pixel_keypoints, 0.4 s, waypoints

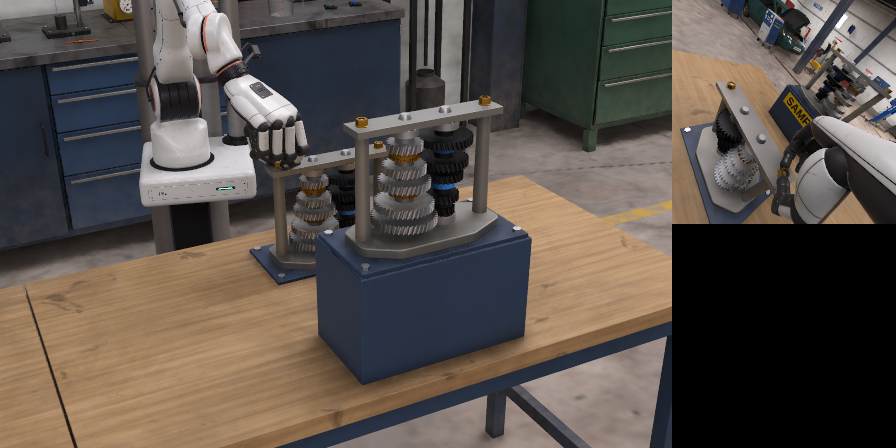R -118 -113 1789, 3 90 43, 82 22 -53, 3, tips 22 48 156, 28 82 158, 9 64 101, -14 58 91, -30 57 82. Base. Camera 1676, -2 -90 -43

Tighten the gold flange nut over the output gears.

R438329500436412501447417499t504495499i497505499m500500500r500500500l500500500 B500500500
